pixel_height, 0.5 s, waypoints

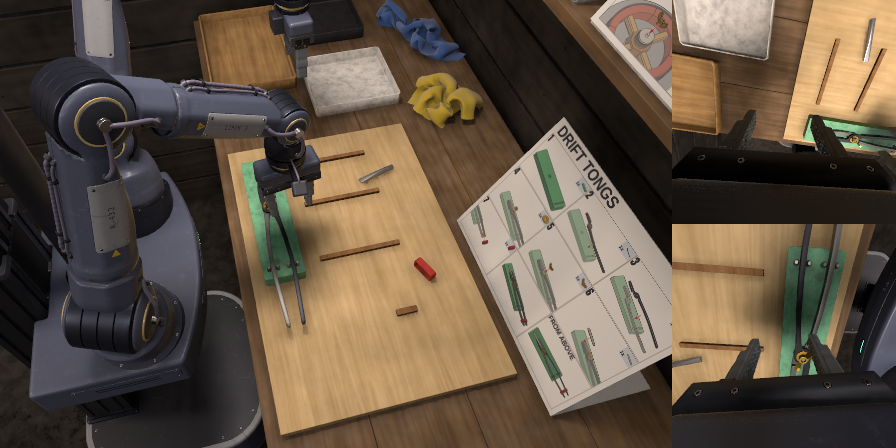R -81 820 637, 0 100 0, -92 0 -40, 62. L -77 707 925, -1 100 0, 34 0 -94, 70. Base. Camera 927, 1 81 58, 100 -1 0

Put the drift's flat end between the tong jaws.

R334231116500390500502 L337103156500490500458 B500500500
